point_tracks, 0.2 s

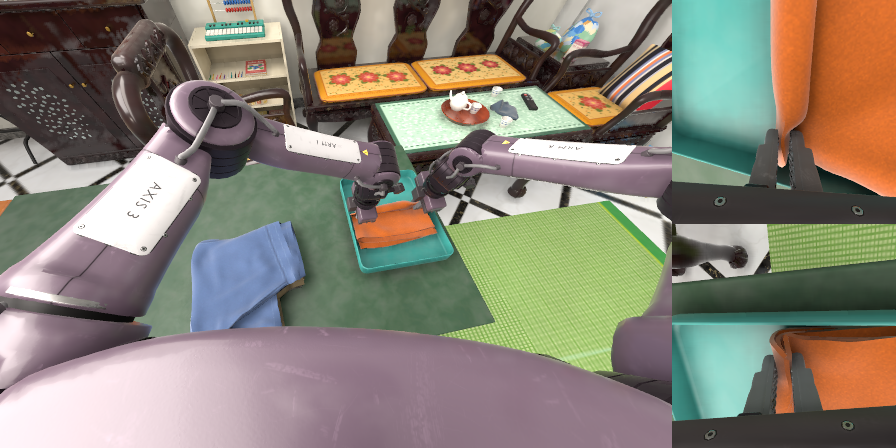R 261 -66 727, -5 26 96, 17 95 -25, 12. L 73 -35 710, -5 26 96, 17 95 -25, 9. Base. Head 2 58. Camera 1375, 0 -53 -85
0: (432.8, 187.3, 0.611)
1: (414.0, 198.1, 0.731)
2: (416.6, 207.3, 0.723)
10: (364.4, 198.0, 0.595)
11: (358.8, 216.4, 0.707)
12: (357.0, 207.7, 0.714)
base: (0.000, 0.000, 0.000)
head: (0.037, 1.004)

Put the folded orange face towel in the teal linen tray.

0: (432.2, 187.9, 0.615)
1: (413.3, 197.2, 0.737)
2: (417.2, 210.6, 0.724)
10: (364.0, 197.9, 0.599)
11: (359.1, 219.3, 0.708)
12: (356.4, 206.3, 0.720)
head: (0.038, 1.004)
